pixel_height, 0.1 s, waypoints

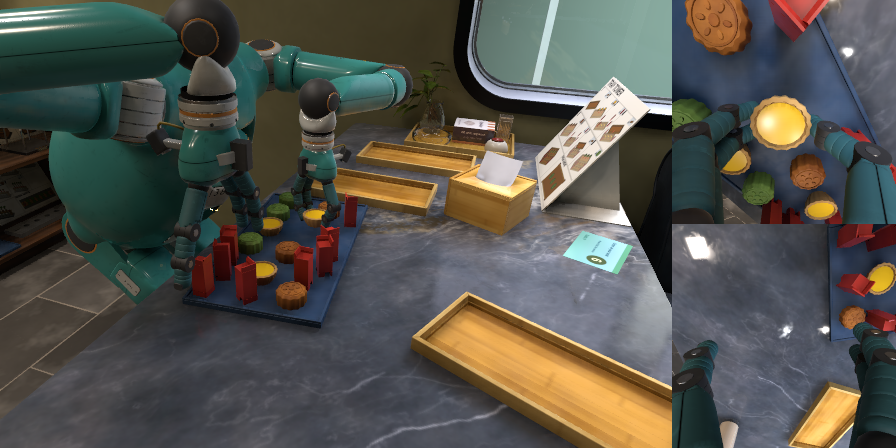R -128 285 492, 0 100 0, 33 0 94, 126, tips 0 -75 146, 12 74 147, -12 74 147. L -23 421 845, 0 100 0, 64 0 -77, 41, tips 0 28 145, 12 -31 147, -12 -29 146. Base. Camera 472, 2 46 89, 100 -4 0

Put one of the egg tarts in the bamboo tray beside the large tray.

R219243187 L321193097499501501486t500494499i500505499m500505499 B499500500
